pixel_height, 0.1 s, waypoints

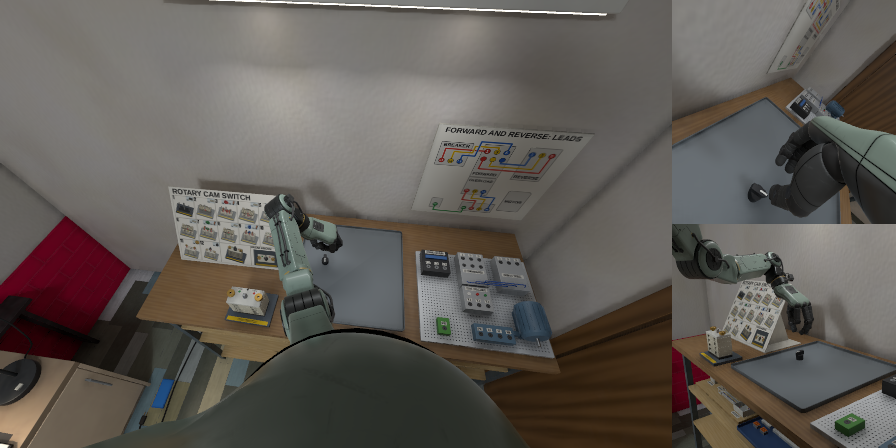R -42 844 551, 0 100 0, 100 0 0, 28, tips 19 33 148, 30 80 150, 8 80 150, -13 49 80. Base. Camera 952, 0 79 61, 100 0 0

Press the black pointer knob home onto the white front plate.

R324247095499499501501t500500500i500500500m501500500r500500500 B501500500
